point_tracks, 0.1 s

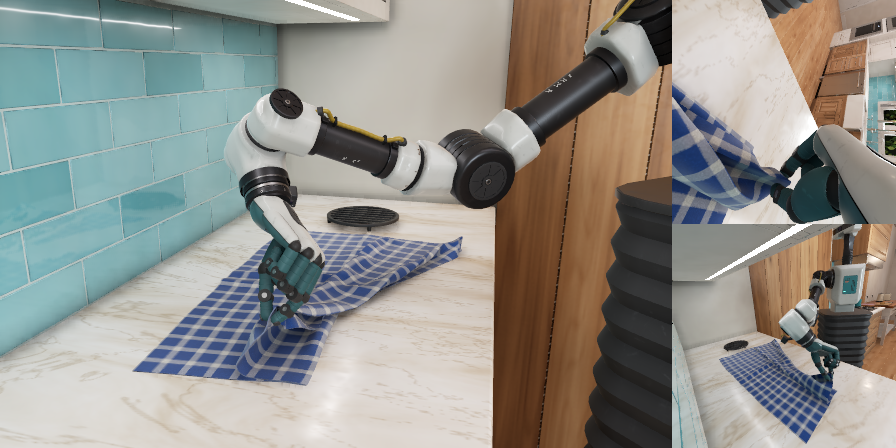R -78 109 681, -35 92 -20, 89 25 -38, 0, tips 16 41 123, 17 54 124, 7 45 63, -10 43 56, -22 42 51. Camera 376, 0 -96 -27
0: (306.4, 222.0, 0.706)
1: (264.2, 309.6, 0.685)
2: (278.1, 314.7, 0.678)
3: (0.016, 0.041, 0.123)
4: (0.017, 0.054, 0.124)
5: (0.007, 0.045, 0.063)
6: (-0.010, 0.043, 0.056)
7: (-0.022, 0.042, 0.051)

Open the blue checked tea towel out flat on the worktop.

0: (306.6, 221.2, 0.706)
1: (264.4, 308.7, 0.685)
2: (278.3, 313.8, 0.678)
3: (0.017, 0.055, 0.117)
4: (0.019, 0.040, 0.118)
6: (-0.010, 0.044, 0.055)
7: (-0.021, 0.041, 0.051)
